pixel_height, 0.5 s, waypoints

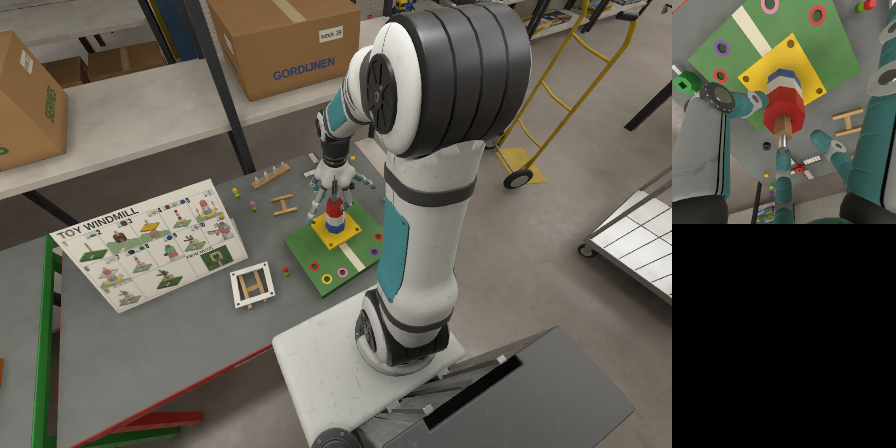R -2 639 514, 0 100 -1, -57 0 82, 62, tips 0 -39 147, 113 -37 129, 23 32 146, -23 31 146, -113 -36 129. Base. Camera 888, 0 83 55, 100 0 0

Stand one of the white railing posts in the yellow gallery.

R342171289500501501472t500516500i500501500m491488500r508489500l500500500 B500500500
